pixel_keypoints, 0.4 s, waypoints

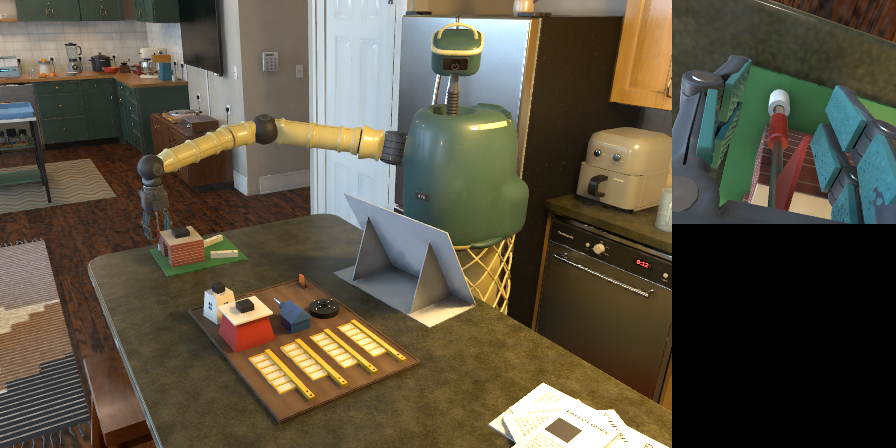R -620 26 1961, -2 93 37, 86 -17 48, 56. Base. Camera 797, 0 -93 -36

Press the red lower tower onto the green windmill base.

R319457498312509498333503498 B500500500
